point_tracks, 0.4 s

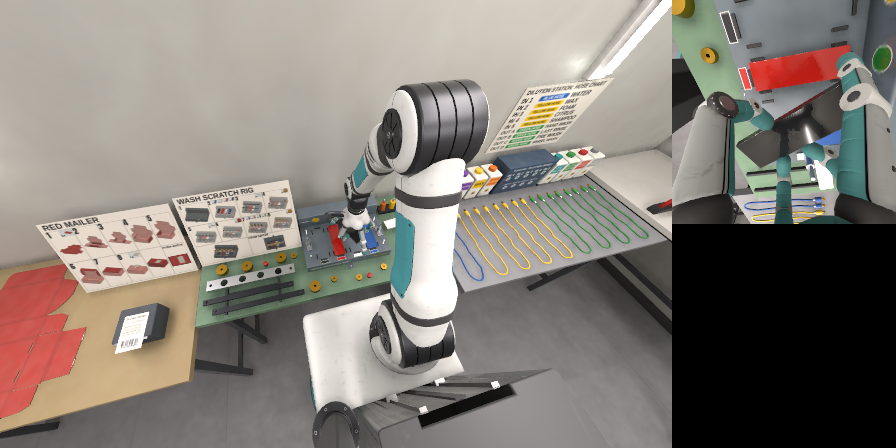R 69 35 885, 1 58 81, 77 -53 37, 45, tips 0 -31 133, 92 -31 144, 18 25 132, -18 24 132, -89 -29 145. Base. Head -14 54. Camera 872, 0 -58 -81
0: (354.5, 213.0, 0.788)
1: (346.4, 236.3, 0.873)
2: (358.5, 227.4, 0.897)
3: (0.000, -0.031, 0.133)
4: (0.092, -0.031, 0.144)
5: (0.018, 0.025, 0.132)
6: (-0.018, 0.024, 0.132)
7: (-0.089, -0.029, 0.145)
base: (0.000, 0.000, 0.000)
head: (-0.250, 0.950)

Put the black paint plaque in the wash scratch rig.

0: (336.6, 216.1, 0.780)
1: (330.6, 237.2, 0.870)
2: (341.9, 232.3, 0.884)
3: (0.000, -0.023, 0.128)
4: (0.090, -0.029, 0.145)
5: (0.019, 0.015, 0.128)
6: (-0.016, 0.018, 0.130)
